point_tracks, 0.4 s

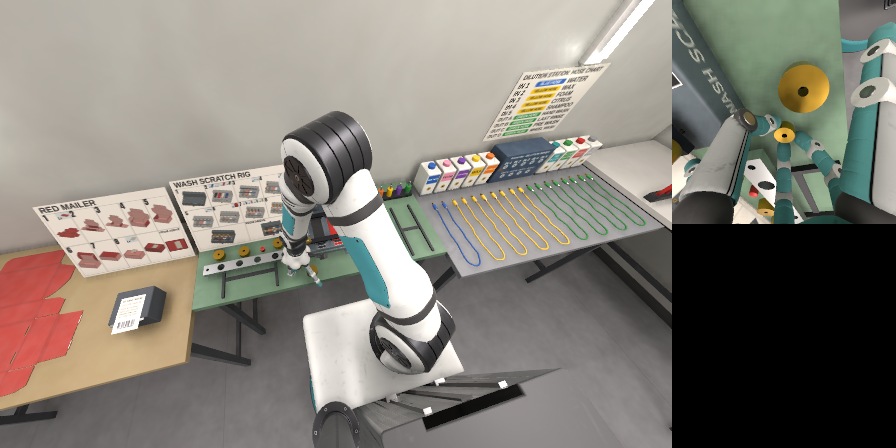R -151 164 891, -9 52 85, -86 39 -33, 25, tips 0 -20 147, 113 -37 129, 12 17 147, -12 17 147, -111 -36 131. Base. Head -14 54. Camera 837, 0 -58 -81
0: (295.2, 251.8, 0.790)
1: (302.1, 261.8, 0.899)
2: (291.8, 266.9, 0.884)
3: (0.000, -0.020, 0.147)
4: (0.113, -0.037, 0.129)
5: (0.012, 0.017, 0.147)
6: (-0.012, 0.017, 0.147)
7: (-0.111, -0.036, 0.131)
base: (0.000, 0.000, 0.000)
head: (-0.250, 0.950)

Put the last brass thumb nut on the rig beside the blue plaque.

0: (295.1, 252.1, 0.791)
1: (300.0, 263.0, 0.898)
2: (293.7, 266.1, 0.888)
3: (0.000, -0.009, 0.141)
4: (0.107, -0.035, 0.135)
5: (0.006, 0.009, 0.142)
6: (-0.006, 0.009, 0.142)
7: (-0.106, -0.034, 0.135)
